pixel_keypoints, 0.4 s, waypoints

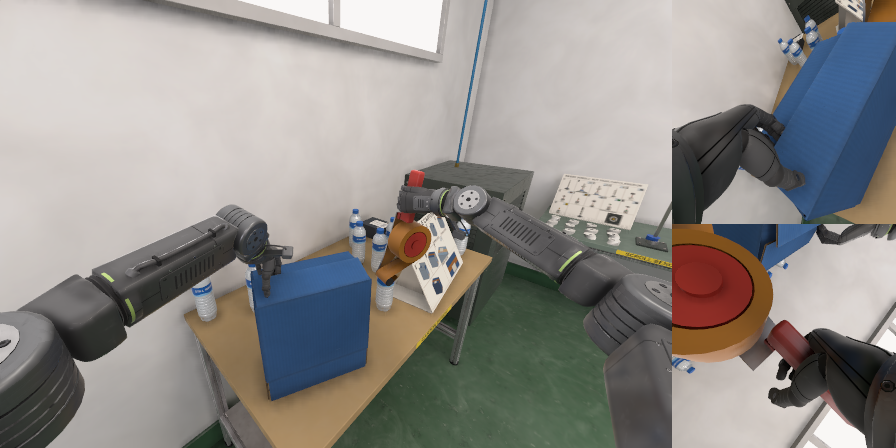R 186 -65 727, -2 -28 96, -100 9 0, 0, tips 9 16 104, 17 32 89, 4 24 67, -7 21 69, -16 27 73. L -144 133 612, 0 92 40, -5 40 -92, 50, tips 11 -5 104, 18 -64 105, 4 -70 105, -10 -64 102, -23 -64 92. Base. Head -23 24. Camera 684, 0 -91 -40

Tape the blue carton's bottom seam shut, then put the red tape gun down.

R572478504565463504555465505t499505500i500496497m500501499r500498497l504497494 L430521508431606504440576513t502498500i500491500m499497500r500490500l500489499 B500500500
